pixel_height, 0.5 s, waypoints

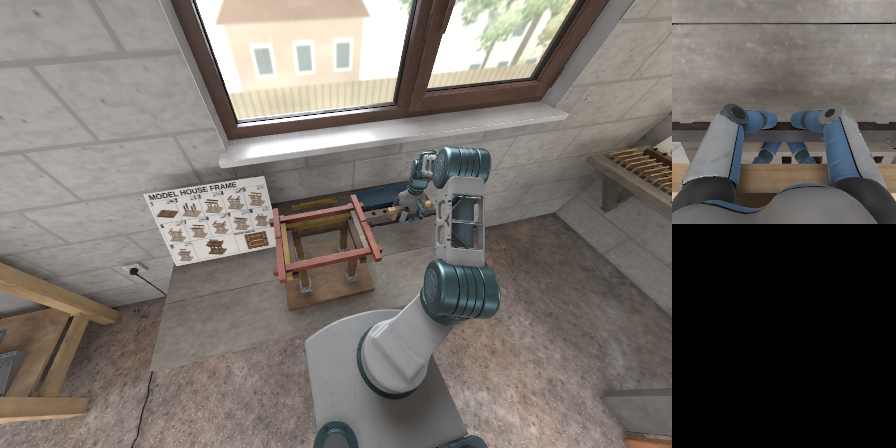R 307 762 641, 0 100 0, -85 0 52, 26, tips 0 -26 157, 26 0 156, 0 19 157, -19 0 156. Base. Head -14 52. Camera 822, 0 78 62, 100 0 0

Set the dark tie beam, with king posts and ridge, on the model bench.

R404217056500500500485t500507497i486502494m500487494r513502493 B500500500 E500500
